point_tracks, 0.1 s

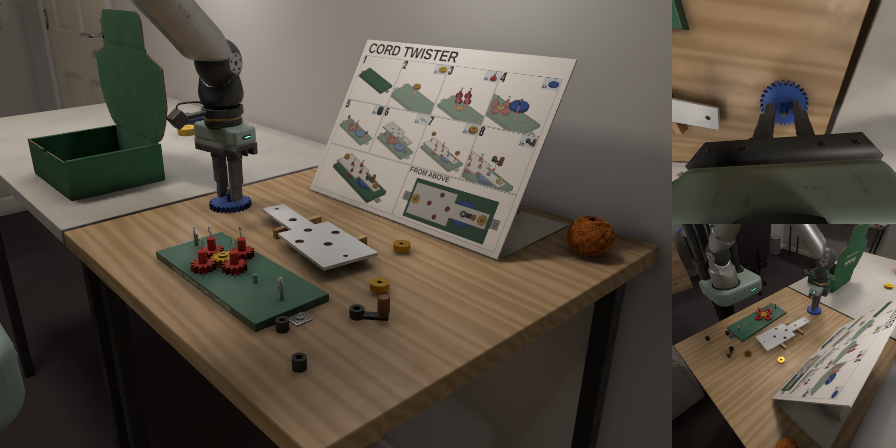R -187 -57 1082, 2 93 38, -76 -23 61, 26. Camera 383, -2 -92 -38
0: (223.1, 123.8, 1.037)
1: (237.4, 193.5, 1.068)
2: (220.5, 188.3, 1.096)

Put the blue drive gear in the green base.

0: (223.1, 123.8, 1.037)
1: (232.6, 192.0, 1.076)
2: (225.1, 189.7, 1.088)
